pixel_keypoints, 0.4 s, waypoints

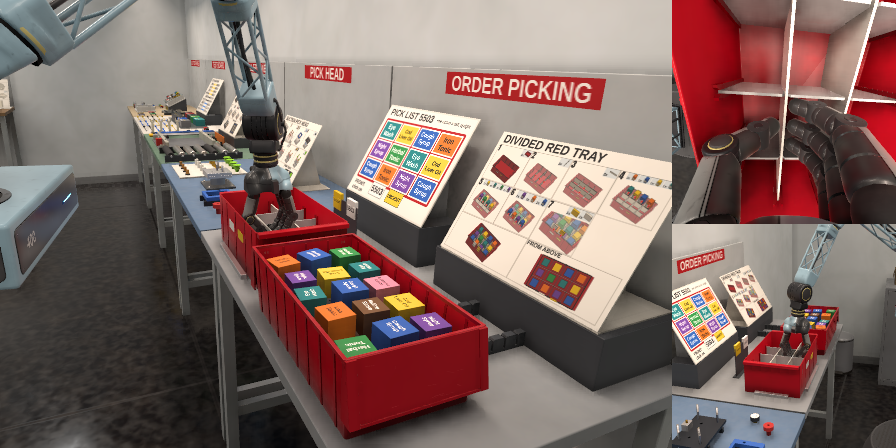R -168 17 1261, 1 92 39, 89 -18 41, 9, tips 0 -18 175, 30 15 177, 0 14 178, -30 13 178. Base. Camera 508, 2 -95 -31

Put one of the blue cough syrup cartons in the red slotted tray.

R432409478429480475443476481t500496501i500505501m500504500r500507500
